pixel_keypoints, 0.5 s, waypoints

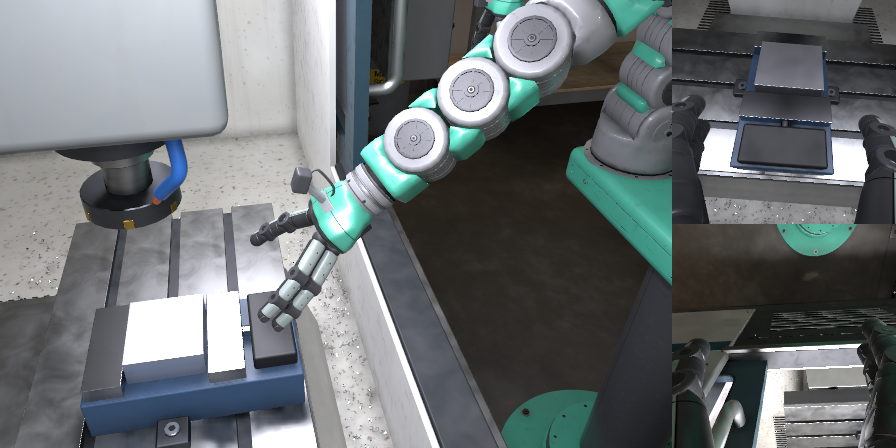R 274 -281 1042, 0 81 59, 19 58 -80, 126, tips 0 -75 146, 12 74 147, -12 74 147. L -83 60 724, -76 62 23, -22 -57 79, 126, tips 0 75 145, 12 -74 147, -12 -74 147. Camera 639, 0 -81 -59

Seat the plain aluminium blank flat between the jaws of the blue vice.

R665155500638239500671284500 L508477501427516502444629502t500499500i500500500m500501500
